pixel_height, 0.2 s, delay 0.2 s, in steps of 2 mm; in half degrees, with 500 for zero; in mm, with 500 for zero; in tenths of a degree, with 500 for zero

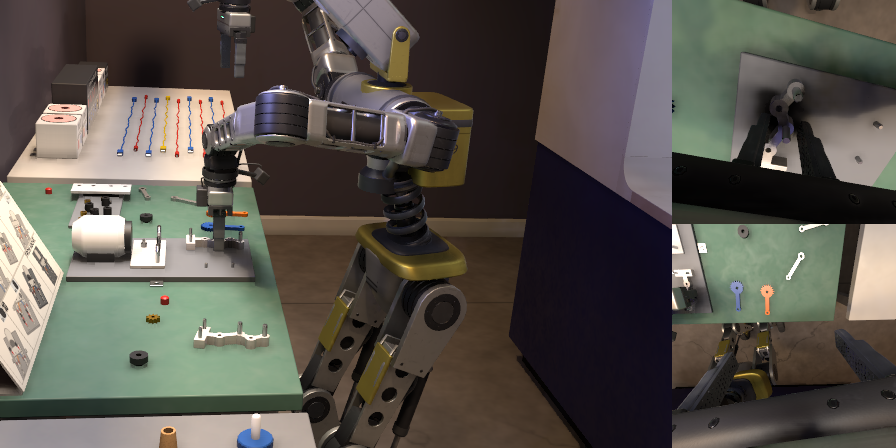R -206 320 1913, 0 100 0, -36 0 93, 110. L -191 621 1624, 0 100 0, 16 0 -99, 32. Base. Camera 1547, 2 33 94, 100 -7 0

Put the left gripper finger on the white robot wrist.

R231066614 L218235469500499500499 B500500500
